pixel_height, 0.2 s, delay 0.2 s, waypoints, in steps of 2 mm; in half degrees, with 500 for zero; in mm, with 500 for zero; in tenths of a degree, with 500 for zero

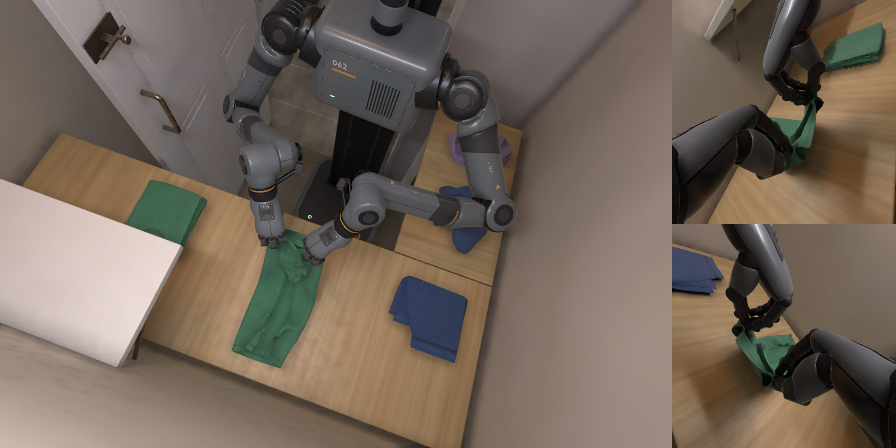R -79 901 287, 0 100 -1, 15 -1 -99, 0, tips 18 42 121, 25 58 124, 6 58 124, -13 53 121. L 28 903 250, 0 100 -1, 86 0 52, 0, tips 17 -45 121, 24 -54 123, 6 -58 124, -13 -53 121. Base. Camera 1887, 8 94 33, 100 -8 0

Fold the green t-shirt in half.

R275236491500500500500t500508496i499491496m500496498r500500500 L316251490501500500500t501492497i500505498m500505498r500500500 B562500498
